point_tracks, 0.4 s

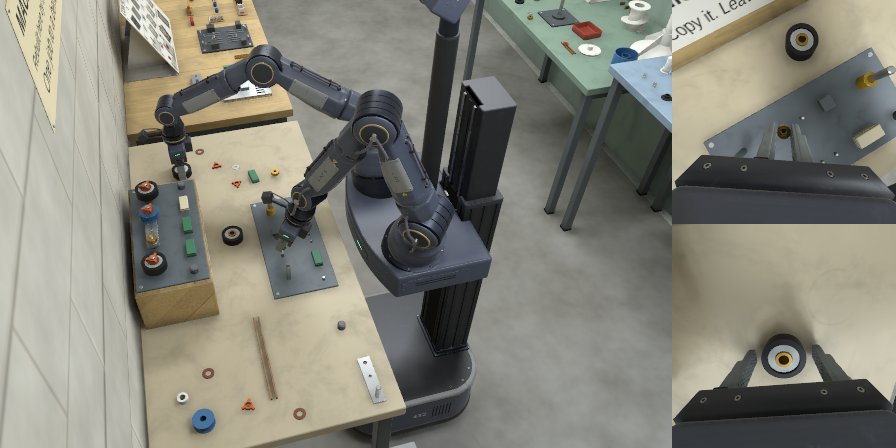R -471 -164 1965, 0 70 72, -26 -69 67, 79. L -142 51 1694, -36 56 75, 33 -67 66, 19. Camera 1304, 0 -70 -71
0: (173.9, 138.4, 1.879)
1: (182.5, 180.0, 1.931)
2: (179.3, 159.3, 1.998)
10: (295.1, 216.7, 1.604)
11: (283.9, 237.5, 1.706)
12: (278.2, 247.6, 1.681)

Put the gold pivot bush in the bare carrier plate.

0: (173.9, 138.3, 1.879)
1: (182.5, 179.9, 1.931)
2: (179.2, 159.3, 1.998)
10: (295.9, 225.1, 1.625)
11: (283.5, 247.4, 1.722)
12: (280.5, 253.0, 1.708)
